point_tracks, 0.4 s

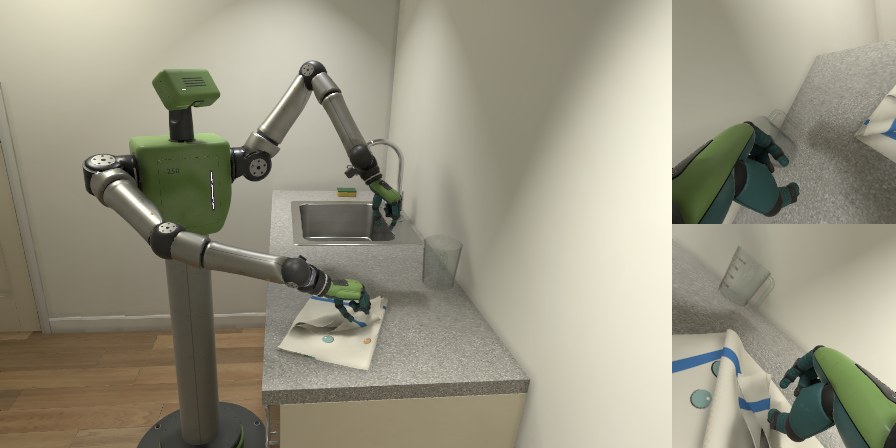R 59 238 1221, 34 85 41, 92 -39 6, 17, tips 15 24 124, 15 69 125, 6 44 74, -10 40 66, -22 39 60. L 154 0 1439, -3 93 36, -86 -21 47, 13, tips 15 -27 124, 15 -66 125, 6 -43 74, -10 -40 66, -21 -39 60. Camera 701, 4 -93 -36
0: (342.5, 276.3, 1.172)
1: (351.0, 315.5, 1.220)
2: (363.8, 309.8, 1.223)
3: (0.015, 0.024, 0.124)
4: (0.015, 0.069, 0.125)
5: (0.006, 0.044, 0.074)
6: (-0.010, 0.040, 0.066)
7: (-0.022, 0.039, 0.060)
10: (387.1, 185.9, 1.397)
11: (379.8, 221.8, 1.447)
12: (389.2, 223.9, 1.432)
13: (0.015, -0.027, 0.124)
14: (0.015, -0.066, 0.125)
15: (0.006, -0.043, 0.074)
16: (-0.010, -0.040, 0.066)
17: (-0.021, -0.039, 0.060)

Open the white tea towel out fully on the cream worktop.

0: (326.7, 264.2, 1.143)
1: (333.8, 305.4, 1.189)
2: (343.3, 302.4, 1.190)
3: (0.016, 0.031, 0.123)
4: (0.016, 0.063, 0.124)
5: (0.006, 0.044, 0.073)
6: (-0.010, 0.040, 0.065)
7: (-0.021, 0.039, 0.059)
13: (0.015, -0.027, 0.125)
17: (-0.021, -0.039, 0.059)
